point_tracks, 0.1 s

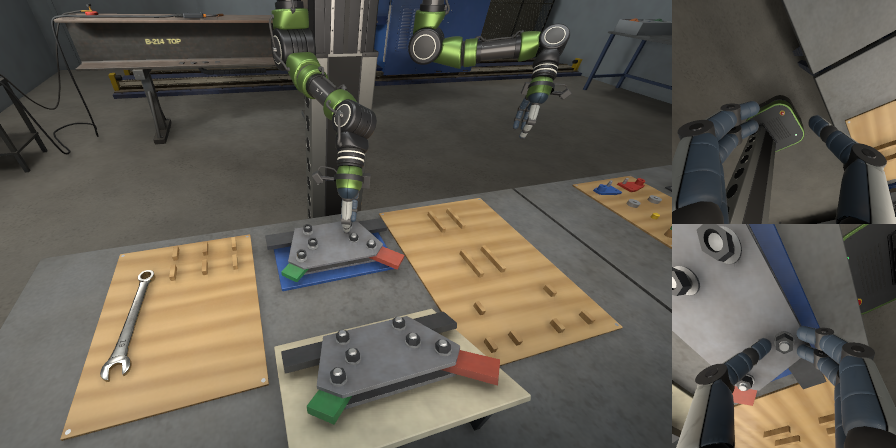R 29 -7 775, -1 79 62, 13 -61 78, 28, tips 0 -23 146, 12 22 146, -12 22 147. L 577 -294 982, -4 77 64, -30 60 -74, 55, tips 0 37 146, 12 -35 146, -12 -36 146. Base. Camera 537, 4 -77 -63
0: (348.5, 177.4, 0.701)
1: (345.7, 226.3, 0.756)
2: (347.7, 214.5, 0.794)
3: (0.000, -0.023, 0.146)
4: (0.012, 0.022, 0.146)
5: (-0.012, 0.022, 0.147)
10: (538.4, 87.9, 0.906)
11: (522.6, 132.8, 0.954)
12: (519.4, 123.7, 1.010)
13: (0.000, 0.037, 0.146)
14: (0.012, -0.035, 0.146)
15: (-0.012, -0.036, 0.146)
base: (0.000, 0.000, 0.000)

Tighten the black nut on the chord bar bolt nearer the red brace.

0: (348.3, 177.7, 0.701)
1: (345.4, 226.2, 0.758)
2: (348.0, 215.7, 0.791)
3: (0.000, -0.019, 0.146)
4: (0.012, 0.019, 0.146)
5: (-0.012, 0.019, 0.147)
10: (538.3, 87.9, 0.905)
11: (522.6, 132.9, 0.954)
12: (519.4, 123.7, 1.010)
